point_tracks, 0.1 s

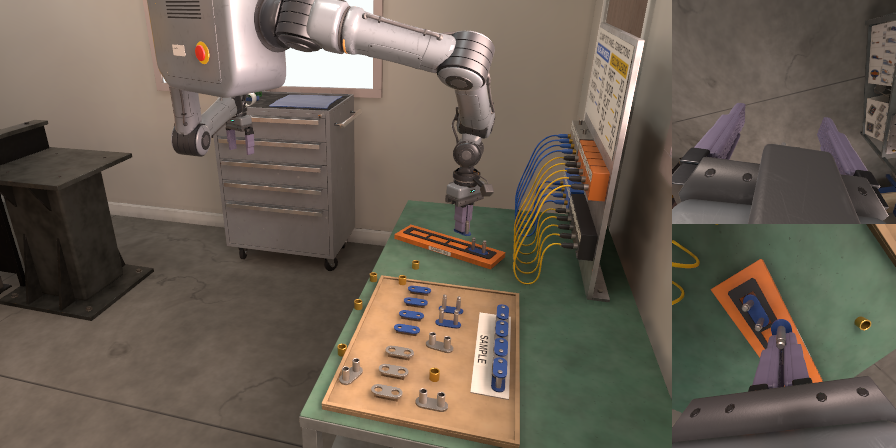R 343 4 1435, 2 91 41, -83 24 -50, 9. L -347 -277 1938, 2 91 41, 73 26 -63, 94. Base. Camera 1539, -2 -91 -41
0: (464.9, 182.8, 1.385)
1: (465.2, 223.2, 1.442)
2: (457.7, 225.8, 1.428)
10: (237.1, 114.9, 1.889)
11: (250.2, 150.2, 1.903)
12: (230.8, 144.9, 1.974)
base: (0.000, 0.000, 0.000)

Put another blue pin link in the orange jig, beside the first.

0: (463.1, 181.0, 1.413)
1: (462.0, 220.9, 1.468)
2: (457.6, 223.0, 1.456)
10: (237.0, 114.8, 1.889)
11: (250.2, 150.2, 1.902)
12: (230.8, 144.8, 1.974)
